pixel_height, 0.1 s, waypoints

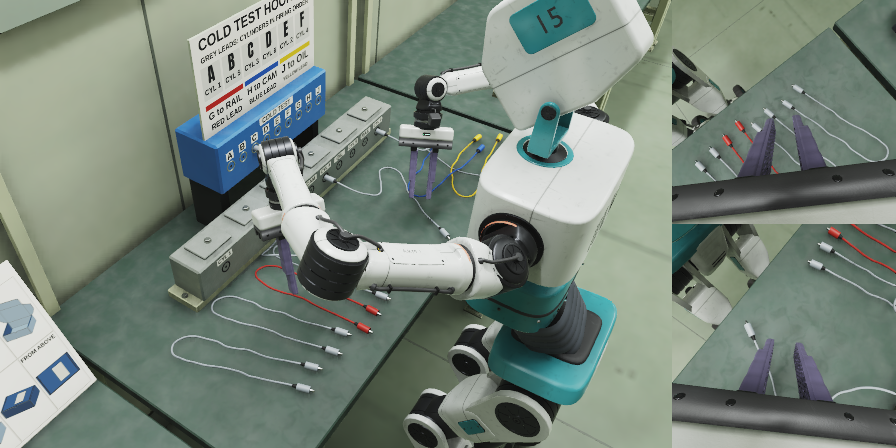R 226 1003 1202, -5 90 -44, -99 1 12, 31. L -52 903 806, 16 93 -34, -90 0 -43, 27. Base. Camera 1103, 1 68 73, 100 -1 0

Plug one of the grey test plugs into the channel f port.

R430198088499467501500 L301282201 B499500500
